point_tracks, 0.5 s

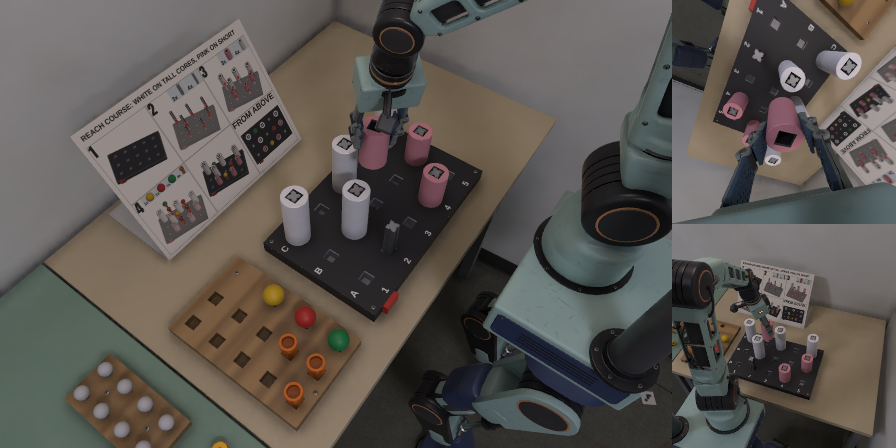R 68 -155 921, -6 35 93, -98 13 -11, 50. Camera 929, 0 -57 -82
0: (383.9, 93.8, 0.809)
1: (393.7, 131.7, 0.925)
2: (354.2, 136.3, 0.917)

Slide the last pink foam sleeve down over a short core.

0: (403.9, 157.5, 0.795)
1: (412.9, 191.0, 0.907)
2: (377.5, 190.4, 0.907)
